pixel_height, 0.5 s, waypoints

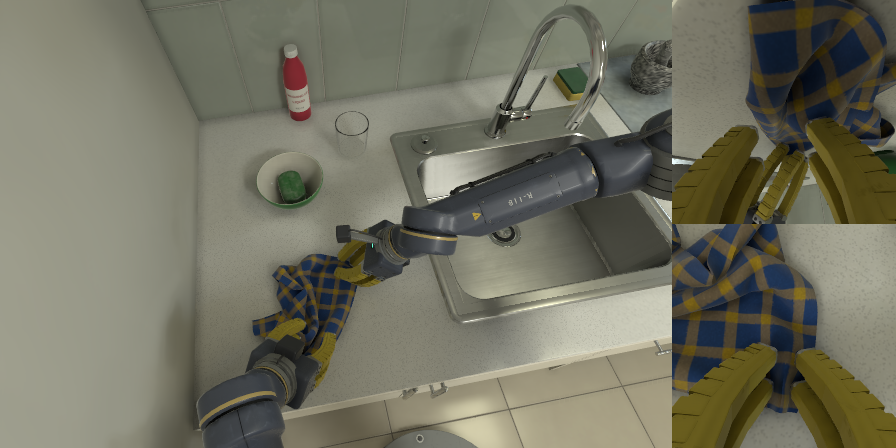R -8 703 310, -56 82 10, 18 0 98, 14. L -68 661 158, 25 79 56, -91 0 41, 37. Camera 719, -3 86 51, 100 4 0

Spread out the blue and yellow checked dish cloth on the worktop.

R344267013500500500491 L311337058500500500499
